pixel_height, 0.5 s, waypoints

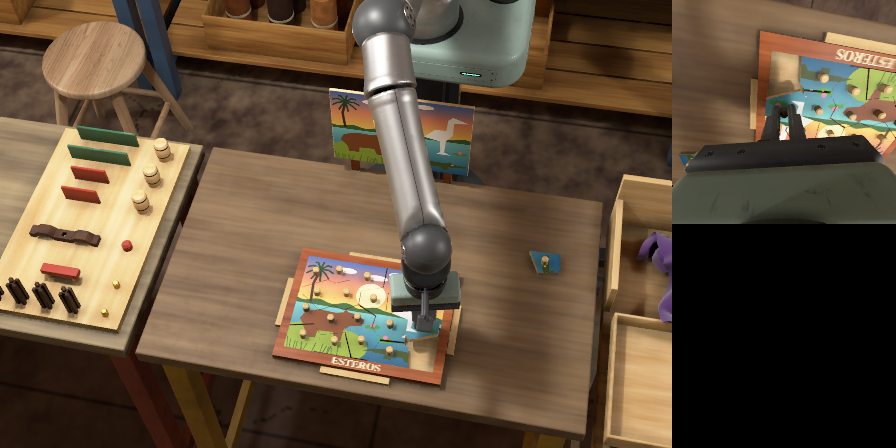R 79 1426 805, 0 100 0, -100 0 -2, 11. Base. Camera 1480, -4 81 58, 100 5 0

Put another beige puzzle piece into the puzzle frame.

R422325041500500500497 B500500500
